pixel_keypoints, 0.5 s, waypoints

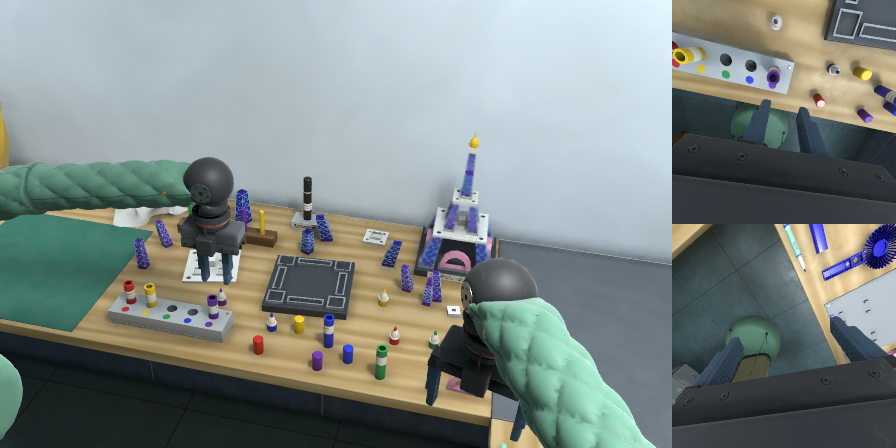R 188 257 920, -3 83 55, 88 29 -39, 110. L -231 100 1303, -3 83 55, 97 15 -17, 34. Base. Camera 1767, 3 -83 -55

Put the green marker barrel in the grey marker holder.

R649683500 L477528456493611458462603459 B500500500
